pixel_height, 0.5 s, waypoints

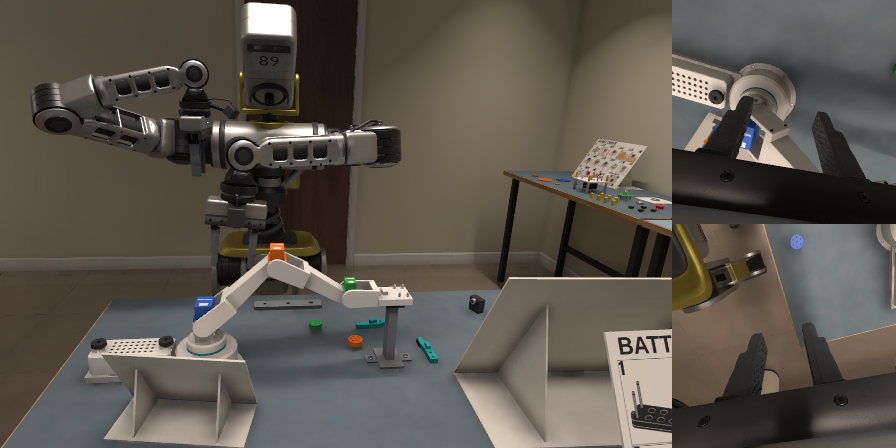R -309 186 1027, 0 100 0, 8 0 -100, 35. L -190 326 823, -10 99 -7, 98 11 17, 57. Base. Camera 513, 1 28 96, 100 -4 0

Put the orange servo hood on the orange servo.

R198168327500500500500 L314258149520487507500 B500500500
